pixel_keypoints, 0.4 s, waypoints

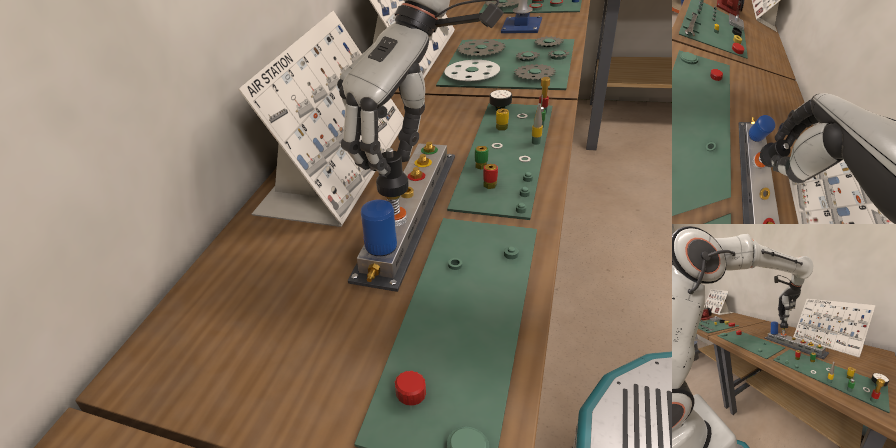R 87 -107 885, 13 81 58, -83 41 -38, 26, tips 21 43 176, 33 90 178, 8 90 177, -14 61 80, -31 59 72. Base. Camera 598, -13 -80 -58

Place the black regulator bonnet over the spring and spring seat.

R548308512563408508547418515t503525492i498486496m500488495r499500499l501500500 B500500500
